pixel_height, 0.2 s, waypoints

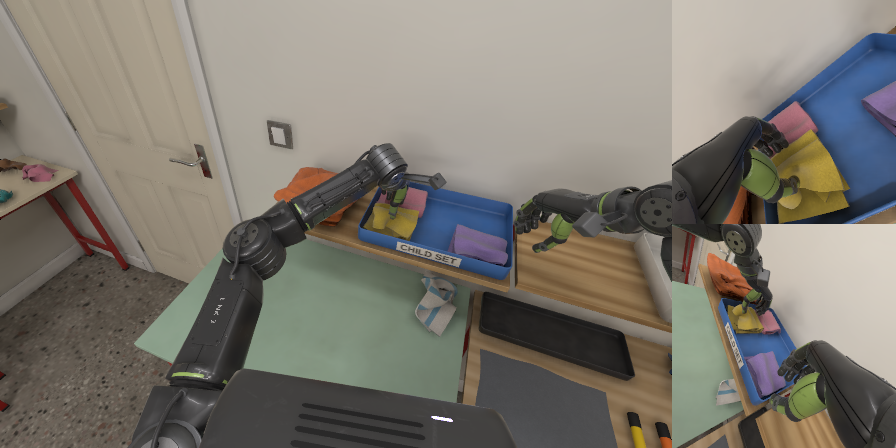R 366 425 439, -5 99 16, -30 -17 94, 27, tips 15 26 124, 21 68 125, 4 68 125, -13 69 122, -28 71 109. L 155 524 651, 2 100 6, -38 7 -92, 44, tips 15 -18 124, 21 -77 126, 4 -77 125, -13 -78 122, -28 -80 109. Base. Camera 923, 0 67 75, 100 0 0

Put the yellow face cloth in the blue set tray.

Rt500500500m500500500r500501500l500500500 L396201417502500499501t500501500i500501499m500499500r500500500l500500500 B500500500
